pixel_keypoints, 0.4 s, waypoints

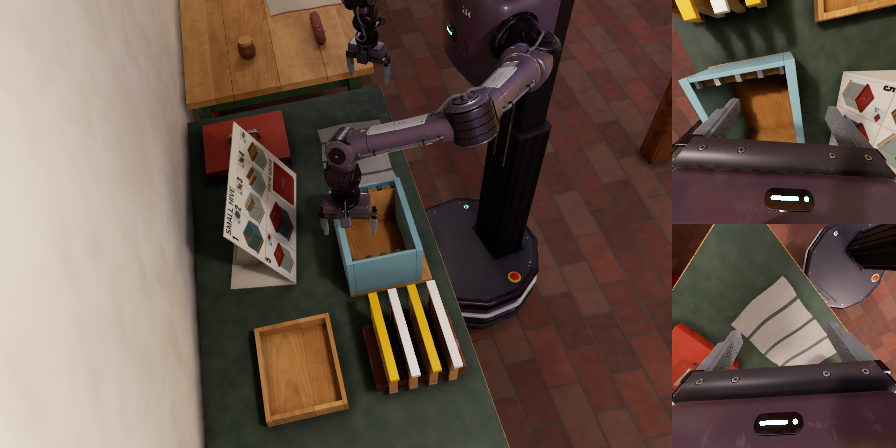R 104 -468 1936, 9 59 80, 89 31 -33, 110. L 36 14 1566, 9 60 80, -99 -1 12, 110. Base. Camera 1519, -9 -59 -80

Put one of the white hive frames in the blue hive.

R530229501513269501551283501 L509461501488504500538505500 B507510515
